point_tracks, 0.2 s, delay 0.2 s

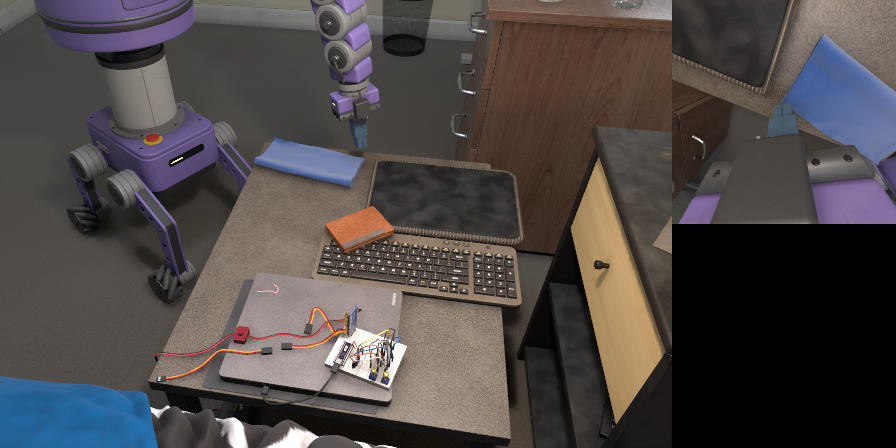R 55 -189 1230, 14 78 61, -92 33 -21, 0. Camera 1153, 0 -75 -66
0: (352.9, 91.3, 1.157)
1: (363.3, 138.8, 1.233)
2: (355.2, 141.5, 1.228)

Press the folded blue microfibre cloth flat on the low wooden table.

0: (338.5, 56.4, 1.130)
1: (357.2, 103.9, 1.217)
2: (324.8, 111.8, 1.198)
